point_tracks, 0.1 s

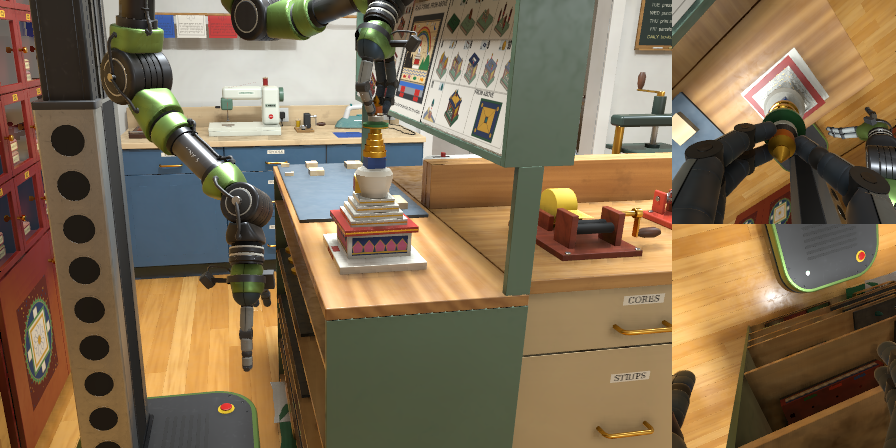R -148 198 1069, 4 87 49, 2 -49 87, 126, tips 0 -88 137, 12 87 138, -12 87 138. L 75 -223 1107, 1 95 30, -56 26 -79, 14, tips 0 16 145, 12 -15 147, -12 -15 146. Base. Camera 1277, 1 -95 -30
0: (246.7, 277.3, 1.010)
1: (247.9, 359.2, 1.005)
2: (259.5, 306.8, 1.132)
3: (0.000, -0.088, 0.137)
4: (0.012, 0.087, 0.138)
5: (-0.012, 0.087, 0.138)
10: (375.3, 39.0, 1.070)
11: (369.9, 106.4, 1.093)
12: (379.1, 104.5, 1.120)
13: (0.000, 0.016, 0.145)
14: (0.012, -0.015, 0.147)
15: (-0.012, -0.015, 0.146)
base: (0.000, 0.000, 0.000)

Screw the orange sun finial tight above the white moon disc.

0: (246.7, 277.2, 1.010)
1: (247.9, 359.1, 1.005)
2: (259.5, 306.9, 1.132)
10: (375.4, 38.5, 1.070)
11: (367.7, 105.8, 1.093)
12: (380.8, 104.3, 1.118)
13: (0.000, 0.018, 0.145)
14: (0.012, -0.017, 0.147)
15: (-0.012, -0.017, 0.146)
